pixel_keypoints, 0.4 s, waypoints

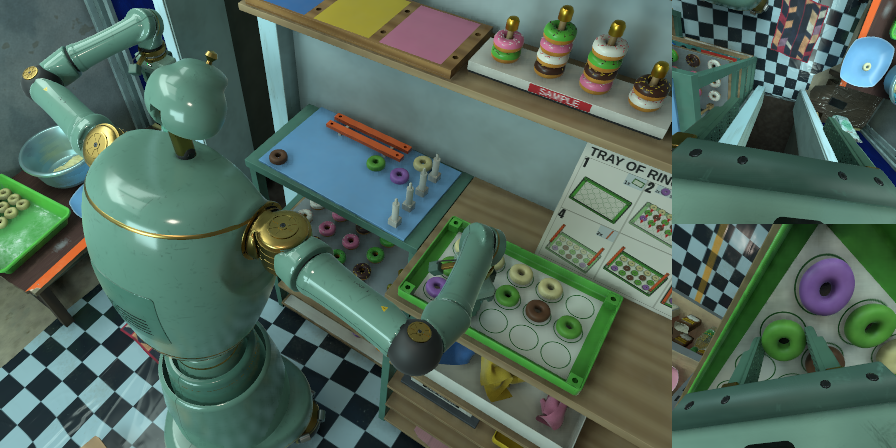R 295 173 1245, 3 63 77, -24 -74 62, 53. L -472 -365 1535, 3 64 77, -82 -42 38, 110. Base. Camera 1105, -3 -64 -77

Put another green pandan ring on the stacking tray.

R636569503636638499620590506 L319248500 B500500500
